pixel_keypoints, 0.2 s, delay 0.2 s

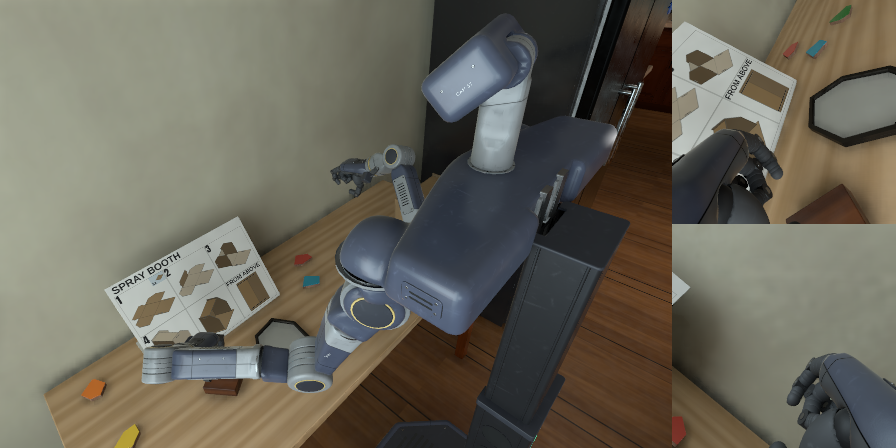R 26 -111 1201, -24 63 74, -77 -59 25, 21, tips 17 21 106, 17 72 107, 6 44 74, -10 40 66, -22 39 59. L -309 360 979, 8 75 66, -11 67 -74, 27, tips 17 -18 111, 16 -78 115, 6 -43 81, -10 -40 66, -22 -39 59. Base. Camera 946, -7 -80 -59

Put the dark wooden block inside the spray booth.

R517404500513453499501440501t500500500i500500499m500500500r500500500l500500500 L366668500373738473388676525t498531512i507474510m501442545r500500500l501500500 B500500500
